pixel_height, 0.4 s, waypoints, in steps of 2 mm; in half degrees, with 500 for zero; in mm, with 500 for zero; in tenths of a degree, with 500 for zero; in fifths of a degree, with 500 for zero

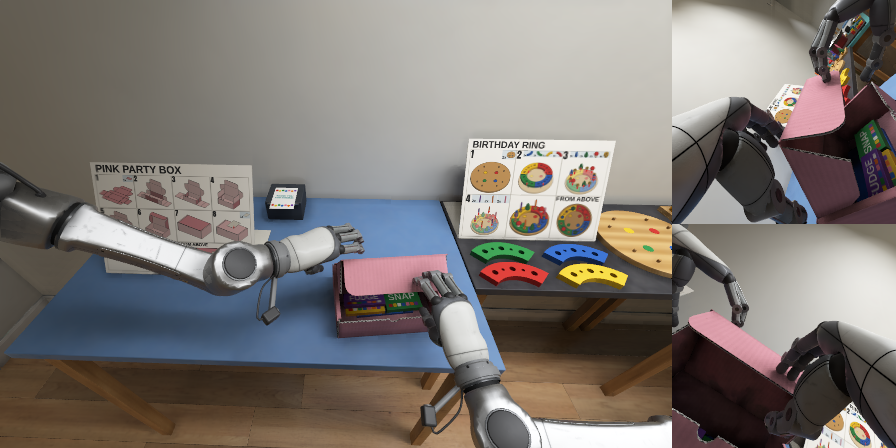R 170 480 324, -14 53 84, -9 -85 52, 48, tips 13 19 134, 25 82 136, 6 83 135, -11 84 132. L 6 458 406, 35 78 52, -83 52 -23, 81, tips 11 -2 134, 25 -99 135, 7 -99 135, -11 -100 132. Base. Head 0 41. Camera 1431, 0 66 75, 100 0 0

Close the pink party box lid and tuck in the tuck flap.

R421297475500500500499t500500500i500500500m501497500r500500500 L338263481500500500499t500500500i500501500m500500500r500500500 B500500500
